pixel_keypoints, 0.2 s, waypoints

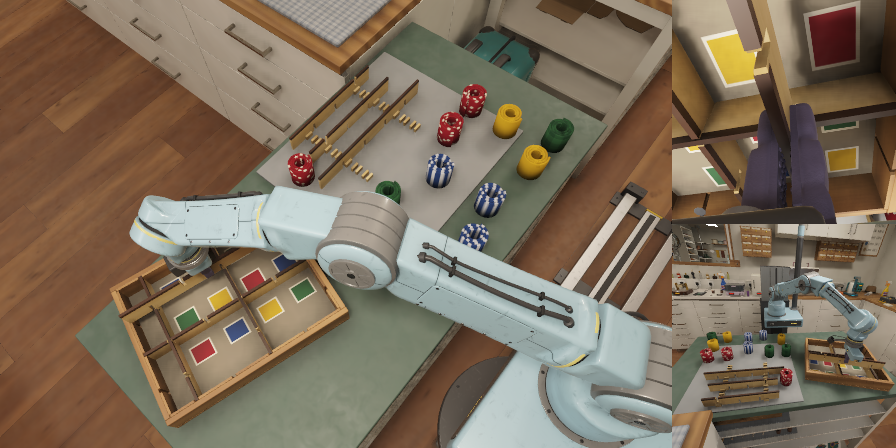R -242 86 902, 9 43 90, -53 -74 41, 4. Base. Camera 910, -7 -44 -89

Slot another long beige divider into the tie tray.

R348530504373573504369563502 B500500500
